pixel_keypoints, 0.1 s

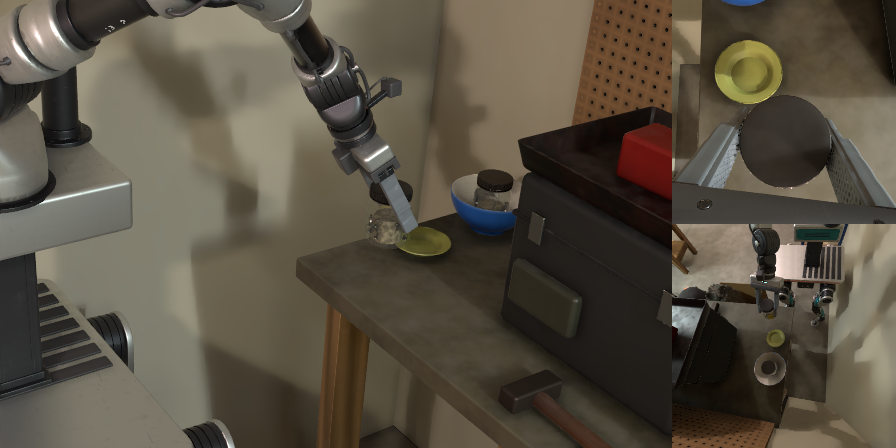R 96 -19 1777, 39 69 61, 43 46 -78, 69. Camera 931, 7 -88 -47

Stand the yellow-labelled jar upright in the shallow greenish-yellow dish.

R547396522562459519585491524
